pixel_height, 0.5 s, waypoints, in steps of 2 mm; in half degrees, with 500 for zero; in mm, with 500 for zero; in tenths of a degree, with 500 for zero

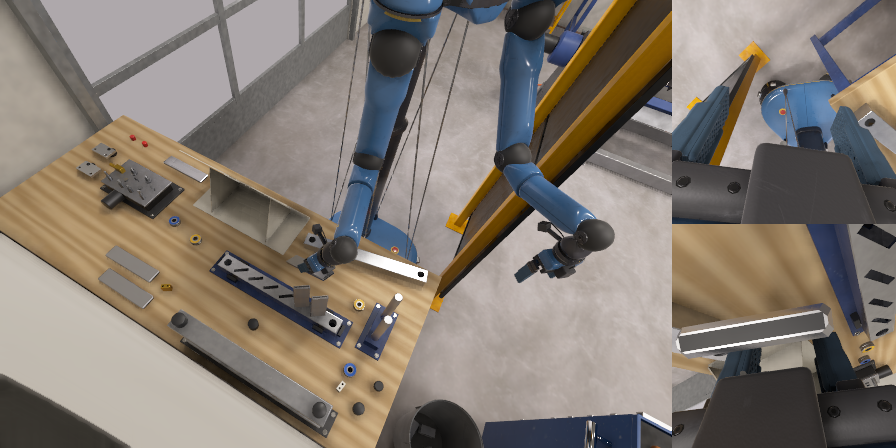R -4 976 466, -42 88 22, -73 -19 -66, 47. L 652 817 384, 0 100 0, -98 0 -18, 94. Base. Camera 1884, 7 84 54, 100 -9 0

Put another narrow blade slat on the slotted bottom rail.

R294264488451529465487 L535274533 B500500500
